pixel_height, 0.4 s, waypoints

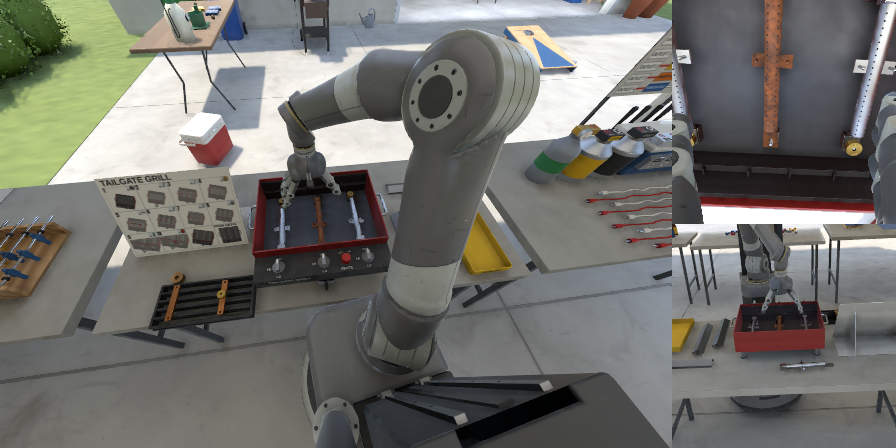R -85 568 521, 1 100 0, -99 1 -13, 152, tips 0 -93 176, 30 92 179, 0 91 178, -30 94 176. Base. Head -15 55. Camera 774, 0 82 57, 100 0 0

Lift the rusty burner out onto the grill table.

R311195196t500506500i500492499m500494500r500489502 B500500500 E499500
